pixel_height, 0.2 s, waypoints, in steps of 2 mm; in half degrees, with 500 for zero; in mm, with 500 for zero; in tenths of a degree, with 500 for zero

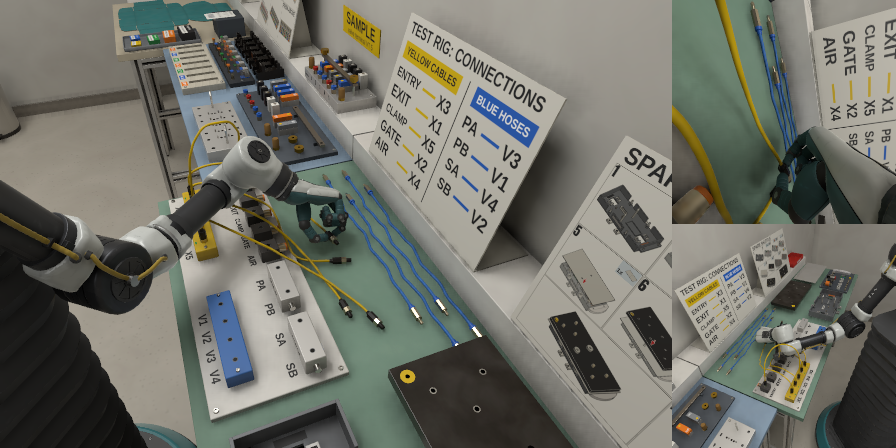R -7 605 677, 35 80 -48, 81 -1 58, 2, tips 18 34 106, 18 58 108, 6 44 65, -10 41 58, -21 40 53. Base. Camera 1480, 0 64 77, 100 0 0

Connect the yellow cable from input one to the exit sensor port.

R332236442500500500499t501510495i502490495m500501497r500501498l500501499 B500499500
